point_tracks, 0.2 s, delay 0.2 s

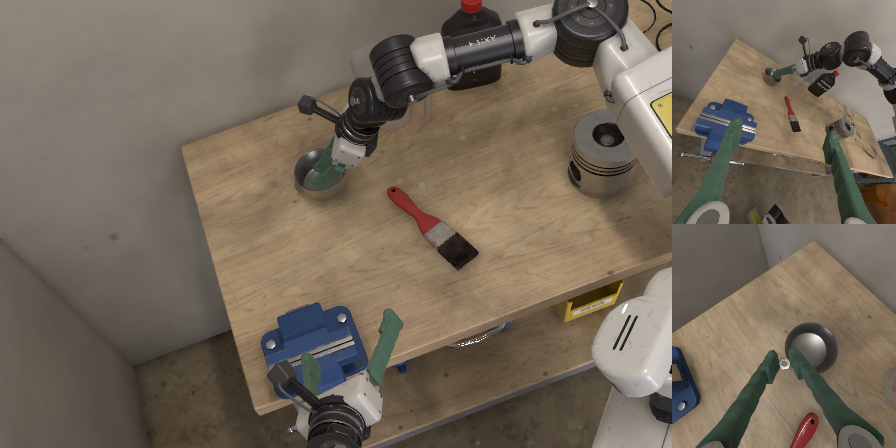R -25 -92 1444, -37 43 83, 14 -85 50, 15. L 20 163 1066, 12 -46 88, 80 -48 -36, 124. Camera 1279, -15 -51 -85
0: (346.0, 140.0, 1.345)
1: (319.8, 181.2, 1.436)
2: (322.7, 165.6, 1.453)
10: (340.2, 400.6, 0.960)
11: (393.6, 319.5, 1.040)
12: (308.2, 364.6, 1.091)

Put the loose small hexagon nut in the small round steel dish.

0: (335.9, 127.1, 1.385)
1: (311.4, 162.4, 1.482)
2: (313.8, 153.9, 1.492)
